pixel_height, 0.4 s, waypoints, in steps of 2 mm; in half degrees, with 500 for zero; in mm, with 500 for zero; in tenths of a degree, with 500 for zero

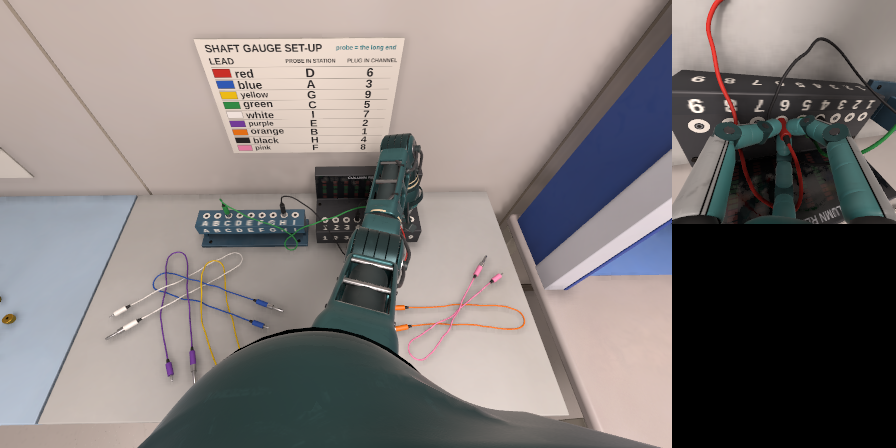R 122 695 507, -31 94 14, -88 -34 33, 6, tips 0 -12 149, 10 6 149, -9 5 149. Base. Camera 1636, 0 82 57, 100 0 0

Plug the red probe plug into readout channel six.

R378216465499500500516t500524485i470482474m530483474 B500500500
